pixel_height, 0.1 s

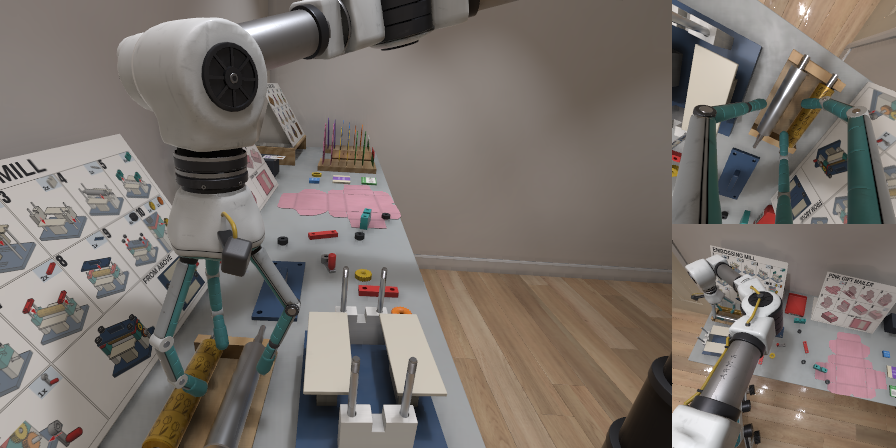R -104 291 292, 0 100 -1, -100 0 4, 60, tips 0 -37 199, 31 18 200, -32 18 200. Base. Camera 364, 2 38 92, 100 -5 0

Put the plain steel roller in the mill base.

R231381042500500500501t500500500i500500500m500500500 B500500500
